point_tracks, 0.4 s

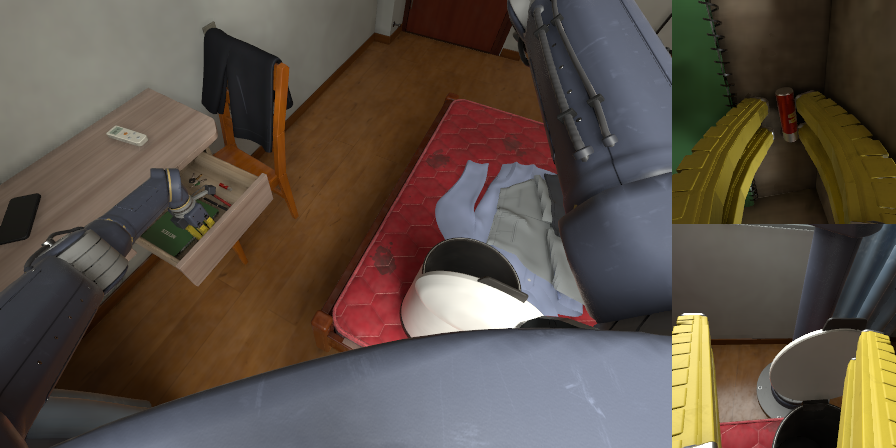R 433 46 458, -58 78 -23, -80 -50 34, 110. L -405 41 977, 15 59 79, 89 27 -37, 22. Camera 848, 0 -55 -84
0: (651.2, 193.3, 0.485)
1: (674.2, 278.0, 0.436)
2: (577.3, 231.5, 0.480)
10: (188.6, 212.6, 0.882)
11: (213.2, 237.9, 0.969)
12: (203.6, 234.1, 0.985)

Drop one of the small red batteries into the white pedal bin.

0: (651.0, 193.2, 0.486)
1: (674.0, 277.9, 0.436)
2: (577.1, 231.4, 0.480)
10: (190.8, 213.2, 0.884)
11: (211.6, 237.8, 0.976)
12: (204.9, 234.5, 0.986)
